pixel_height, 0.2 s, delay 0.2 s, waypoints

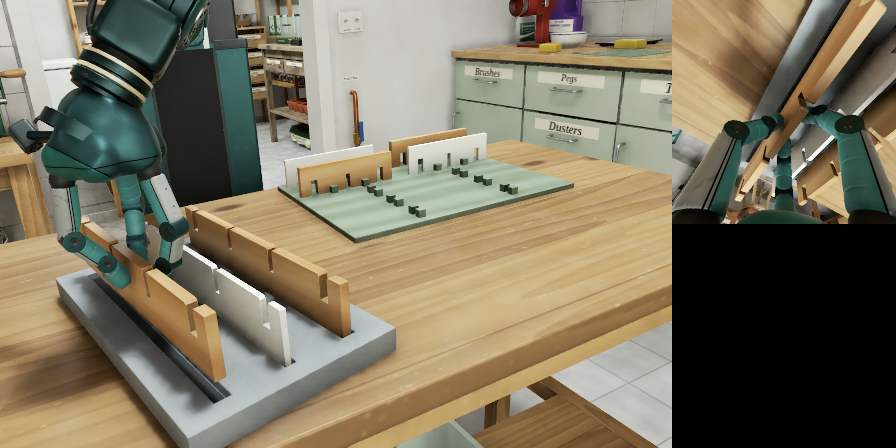R -201 207 460, -1 100 -1, 77 1 63, 25, tips 0 -9 153, 22 13 152, -23 13 152. Base. Camera 289, -2 36 93, 100 6 0

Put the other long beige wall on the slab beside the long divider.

R134276071500500500485t500506497i499499499m502499500 B501500500
